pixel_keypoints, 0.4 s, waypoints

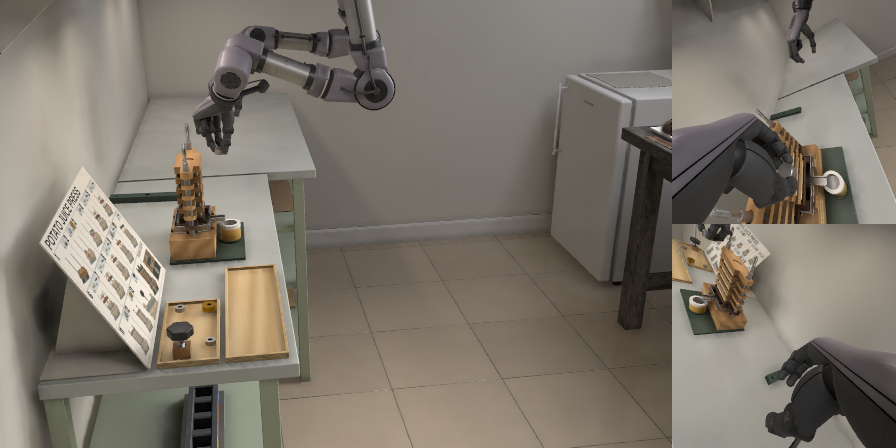R -312 -316 2201, 2 93 38, -77 25 -58, 44, tips 15 17 124, 23 76 125, 5 76 125, -11 40 66, -27 38 59. L -268 -180 1789, 2 93 38, 61 29 -74, 17, tips 15 -31 124, 22 -62 125, 5 -64 125, -12 -43 56, -28 -40 50. Base. Camera 757, -2 -93 -37

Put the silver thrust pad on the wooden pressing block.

R388272500401331500382337500t500500500i500500500m500500500r500500499l500500500 L381308500387385503383382497t502480493i499510497m500511495r500501500l500501501 B500439498
